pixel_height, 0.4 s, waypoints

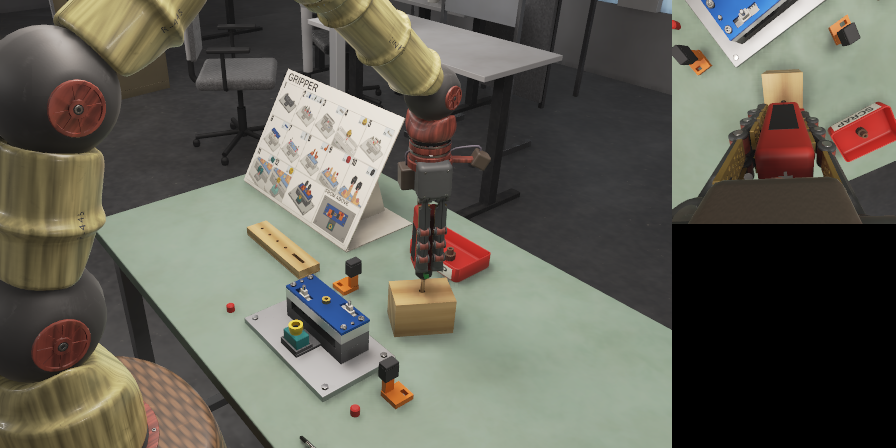R 149 584 894, 4 100 0, -10 0 99, 41. Camera 735, 0 51 86, 100 0 0

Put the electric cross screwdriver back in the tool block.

R424253148500499501490
